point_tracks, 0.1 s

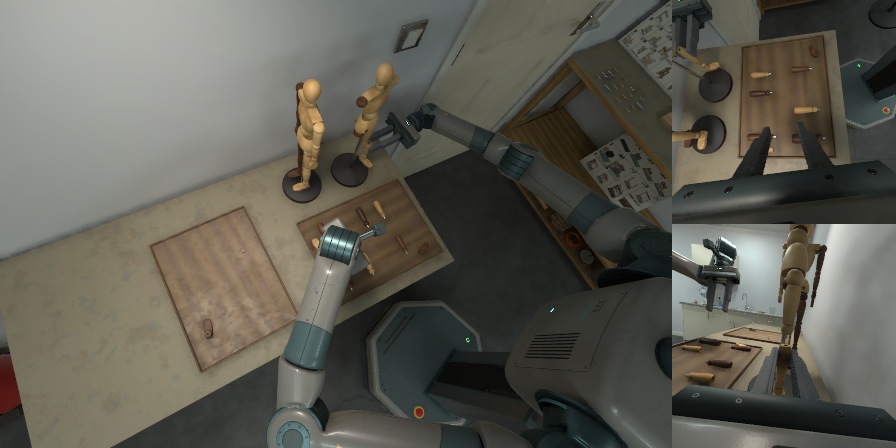R 110 -258 1098, -83 47 -30, -54 -81 23, 22. L 43 60 914, 14 6 99, 54 83 -13, 48. Base. Camera 1028, 14 -35 -93
0: (397.0, 130.2, 1.134)
1: (372.1, 149.1, 1.094)
2: (364.9, 139.4, 1.103)
10: (346.1, 245.0, 0.795)
11: (357.5, 255.5, 0.909)
12: (343.9, 234.6, 0.918)
base: (0.000, 0.000, 0.000)

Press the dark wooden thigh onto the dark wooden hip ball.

0: (391.3, 133.3, 1.128)
1: (364.2, 149.9, 1.090)
2: (360.8, 145.2, 1.095)
10: (347.1, 247.7, 0.800)
11: (358.3, 257.5, 0.915)
12: (338.9, 242.0, 0.924)
